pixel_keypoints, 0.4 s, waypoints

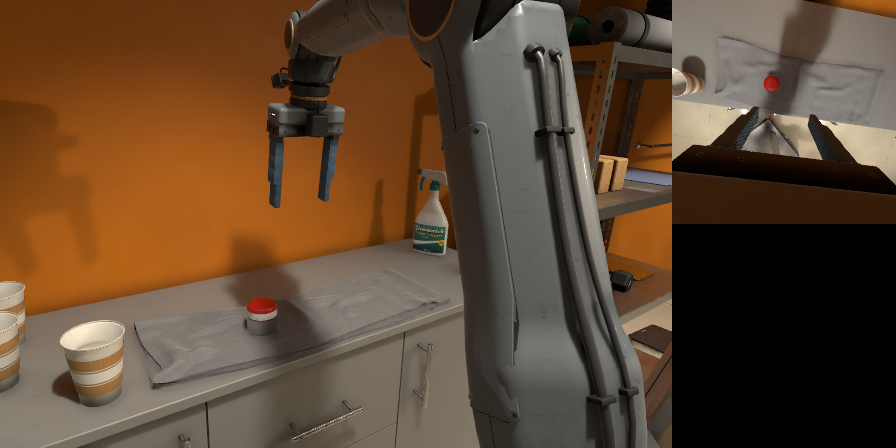R -66 -51 834, -11 91 40, 83 -14 55, 92. Camera 1349, 3 -96 -28

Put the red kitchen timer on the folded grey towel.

done
